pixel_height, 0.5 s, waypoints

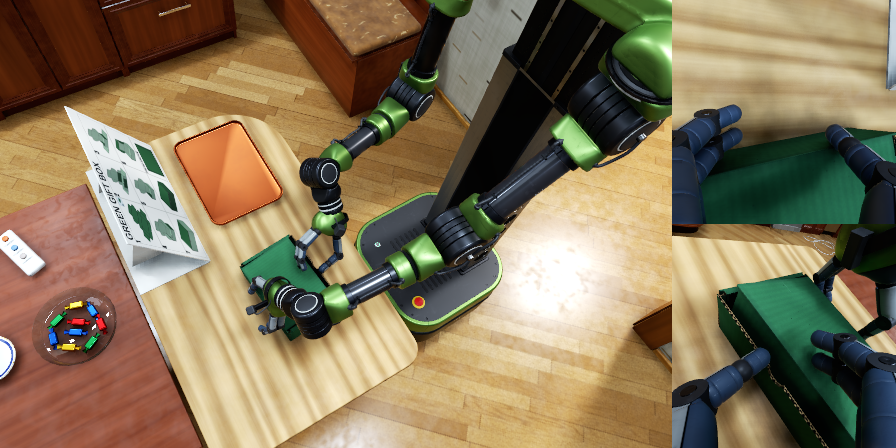R 31 1215 513, -29 54 -79, -89 -46 1, 36, tips 0 -21 142, 12 32 146, -12 33 147. L -101 1245 411, -42 90 5, -41 -24 88, 76, tips 0 47 146, 12 -46 146, -12 -46 147. Base. Camera 1319, 6 88 46, 100 -7 0

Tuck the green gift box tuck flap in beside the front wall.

R312265099509501497532t500467505i500500500m500500500 L258308072500500499498t500499500i500500500m500499500 B500500499
